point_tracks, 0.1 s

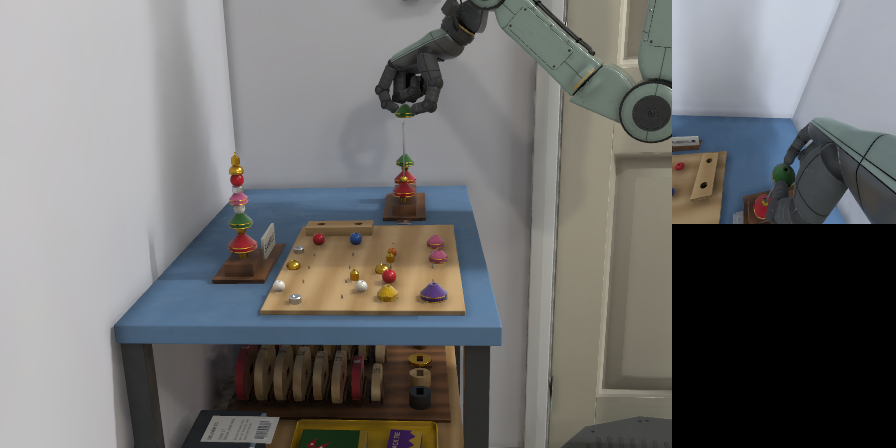R 126 -200 1361, -16 99 6, -75 -16 64, 17, tips 22 31 129, 23 79 131, 8 54 76, -13 51 68. Base. Camera 1155, -4 -96 -29
0: (414.4, 48.7, 1.355)
1: (411.8, 114.5, 1.350)
2: (395.7, 113.3, 1.373)
3: (0.022, 0.031, 0.129)
4: (0.023, 0.079, 0.131)
5: (0.008, 0.054, 0.076)
6: (-0.013, 0.051, 0.068)
base: (0.000, 0.000, 0.000)

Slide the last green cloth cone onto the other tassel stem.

0: (413.3, 50.2, 1.352)
1: (406.8, 115.8, 1.352)
2: (397.4, 115.1, 1.365)
3: (0.022, 0.035, 0.128)
4: (0.024, 0.075, 0.129)
6: (-0.013, 0.050, 0.069)
